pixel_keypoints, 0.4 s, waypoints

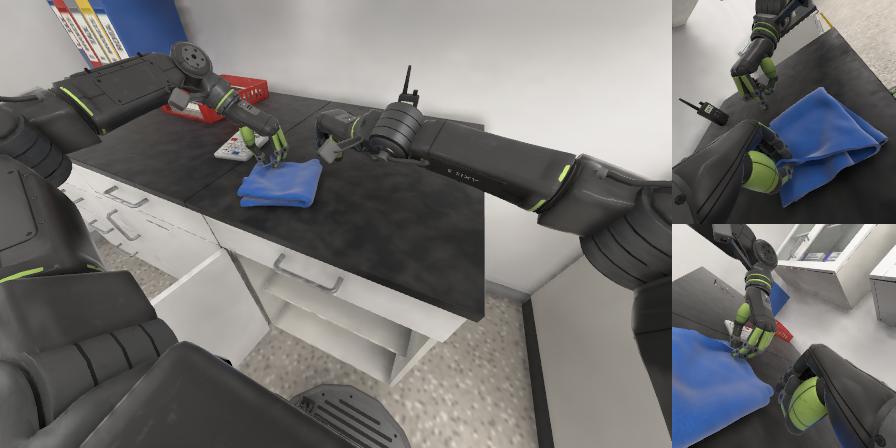R -32 -164 513, -31 28 91, -48 -87 11, 0, tips 21 44 80, 17 48 124, 6 43 75, -10 40 66, -22 39 60. L -161 -150 546, 7 71 70, -100 2 8, 3, tips 16 -41 122, 21 -58 124, 4 -61 124, -12 -57 122, -28 -59 109. Camera 1194, 0 -70 -71

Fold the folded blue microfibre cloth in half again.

R502335500488399499482384501t501501500i500500500m500500500r500500500l500500500 L419328498432406498438407499t502479491i499512497m501507498r500501500l500502500
